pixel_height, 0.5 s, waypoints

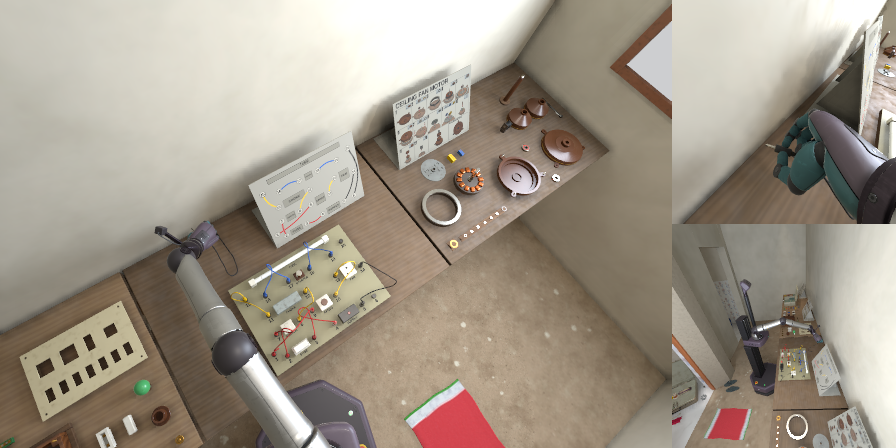R -366 1204 473, -37 89 27, 59 0 81, 1, tips 18 34 106, 19 55 108, 7 45 63, -10 43 56, -22 42 51. Base. Camera 1323, 8 91 40, 100 -9 0

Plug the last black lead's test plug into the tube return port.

R192210299517525522499t501506498i501495496m500500500r500500500l501500500 B500500500
